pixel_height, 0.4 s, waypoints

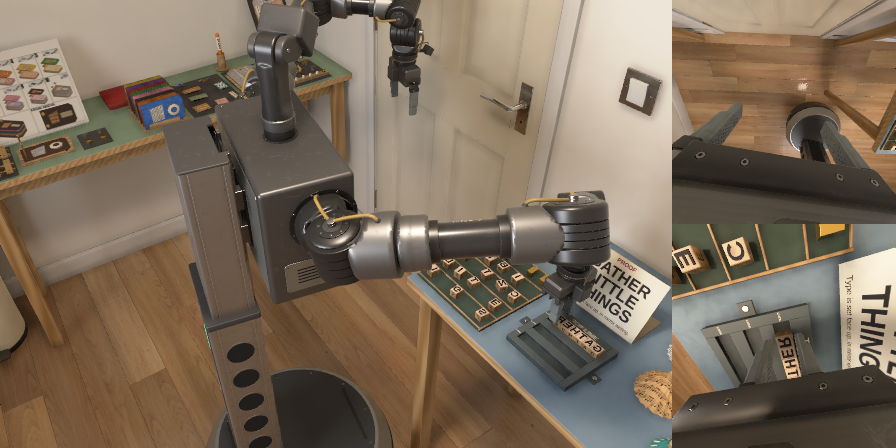R 457 1026 926, 0 100 0, 85 0 53, 31. L 160 845 1587, 0 100 0, 36 0 -93, 110. Base. Camera 1070, -3 63 78, 100 4 0

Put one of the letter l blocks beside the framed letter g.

R504275064500500500500 L402100225 B500500500
